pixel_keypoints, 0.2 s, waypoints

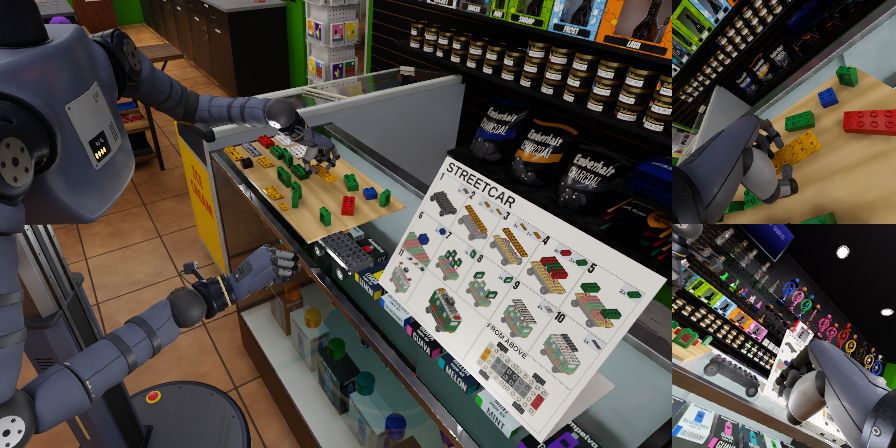R -79 90 915, 77 18 61, 45 -84 -32, 0, tips 21 44 80, 17 48 125, 6 43 74, -10 40 66, -22 39 60. L -40 -143 1275, 2 81 59, -82 34 -45, 15, tips 18 -25 107, 18 -67 108, 6 -44 68, -10 -41 61, -22 -40 55. Base. Camera 674, 0 -82 -58

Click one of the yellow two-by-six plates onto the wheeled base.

R406553500t500501500i500499499m500500500r500500500l500500500 L484357488482420490489415487t500498499i500503499m500500500r500500500l501500500 B500500500
